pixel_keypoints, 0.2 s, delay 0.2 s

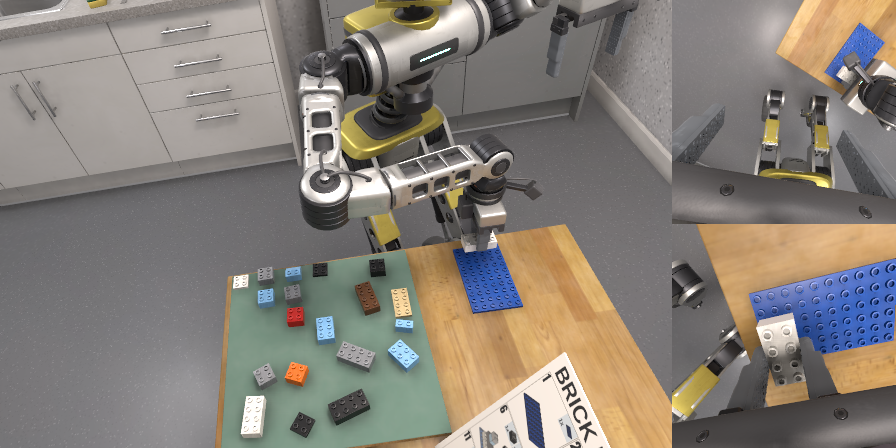R 287 28 974, 12 68 72, 8 71 -70, 30. L 406 -273 794, 12 68 72, -91 37 -19, 110. Base. Camera 823, -13 -68 -72

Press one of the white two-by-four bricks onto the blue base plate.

R647458504639517494643528515 L765141500 B500500500
